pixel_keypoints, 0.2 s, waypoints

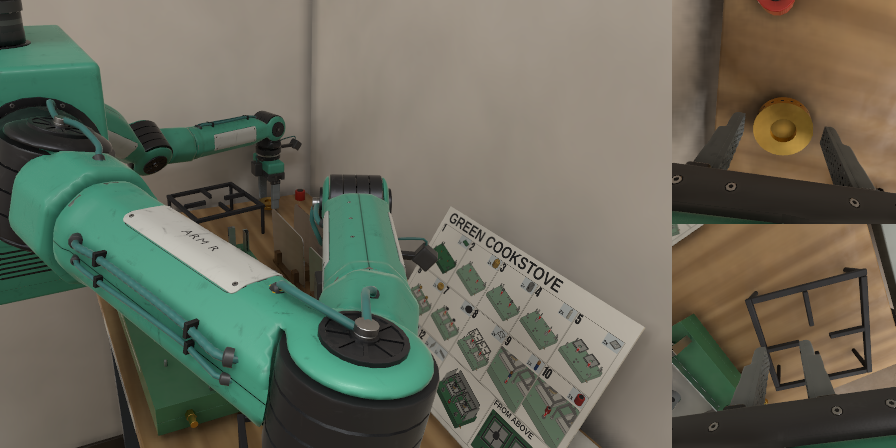R 16 166 837, -3 91 42, 15 42 -90, 30. L -186 -70 1760, -3 91 42, 48 38 -79, 74. Base. Camera 717, 3 -91 -42

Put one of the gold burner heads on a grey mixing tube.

R515567500 L432405502439475503426457502 B500500500
